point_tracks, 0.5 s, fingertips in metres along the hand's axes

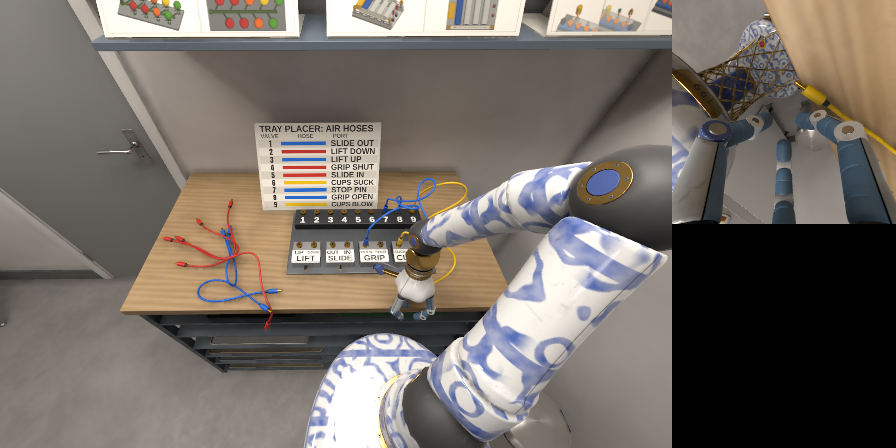R 187 229 706, 0 80 59, 84 -32 43, 30, tips 0 -23 147, 20 12 147, -20 12 146. Base. Head 0 50. Camera 734, 0 -64 -77
0: (414.8, 279.3, 0.634)
1: (399.5, 315.0, 0.695)
2: (413.6, 306.2, 0.717)
3 thumb: (0.000, -0.023, 0.147)
4 index: (0.020, 0.012, 0.147)
5 middle: (-0.020, 0.012, 0.146)
base: (0.000, 0.000, 0.000)
head: (0.000, 0.873)

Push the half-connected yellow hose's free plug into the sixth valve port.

0: (405.9, 272.7, 0.671)
1: (392.7, 308.1, 0.729)
2: (406.3, 300.0, 0.751)
3 thumb: (0.000, -0.022, 0.147)
4 index: (0.020, 0.012, 0.146)
